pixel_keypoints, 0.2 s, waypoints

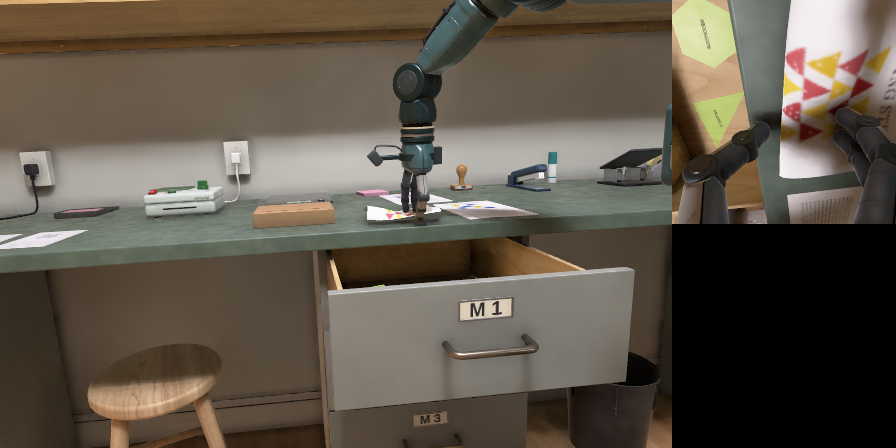R 151 -24 782, 5 97 25, -9 -25 96, 47, tips 0 -17 122, 10 44 123, -10 44 124. Camera 336, -5 -98 -18

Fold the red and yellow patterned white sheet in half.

R580382500584484506576474494t500510501i500500500m500500500
